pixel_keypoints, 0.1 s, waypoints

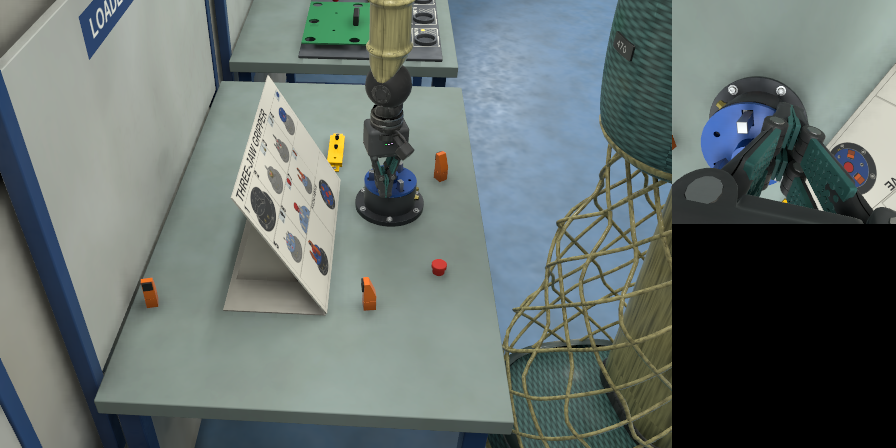R 98 -82 1447, 0 77 64, -98 12 -15, 0. Base. Camera 944, 0 -77 -63

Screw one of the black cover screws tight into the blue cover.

R547367501549441499539440502 B500500500
